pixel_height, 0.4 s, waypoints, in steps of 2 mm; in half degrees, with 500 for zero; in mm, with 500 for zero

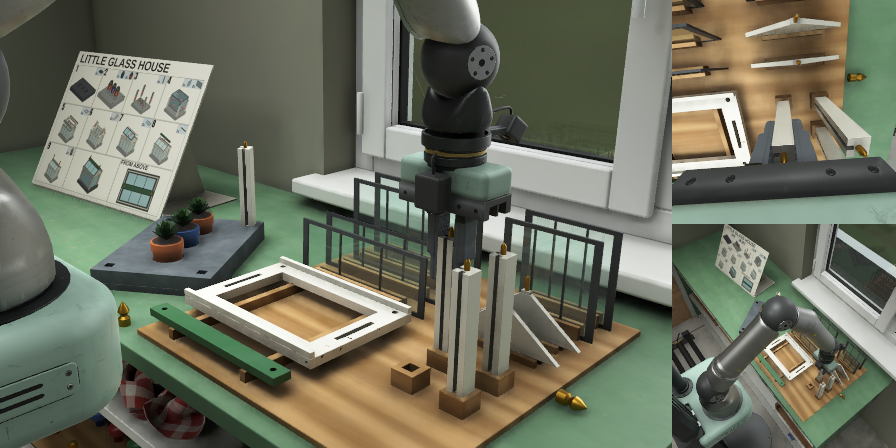R 121 307 751, 0 100 0, 69 0 -72, 19. Camera 1209, 0 32 95, 100 0 0

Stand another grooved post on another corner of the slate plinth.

R432219478500507500481
